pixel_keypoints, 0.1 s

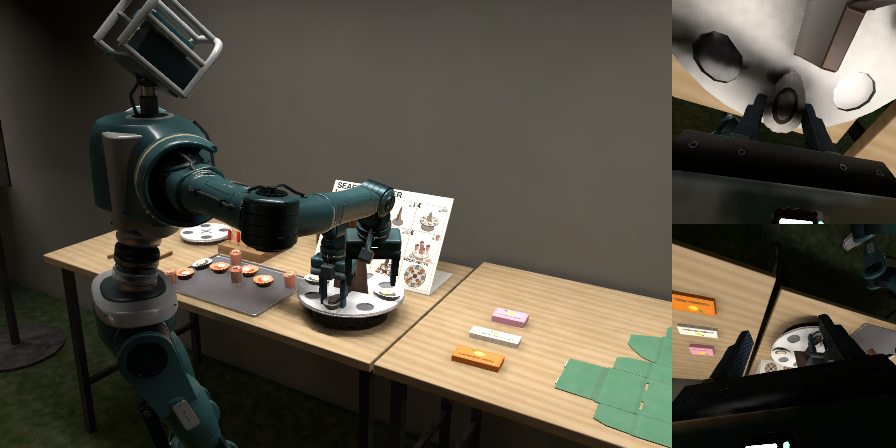R 74 116 1312, -1 80 60, -100 0 -1, 82. L -7 202 1615, -1 95 32, 90 14 -40, 44. Base. Camera 1543, 0 -95 -32

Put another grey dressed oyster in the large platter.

R536514500557580500510580500 L497550500511618498482609502 B500500500
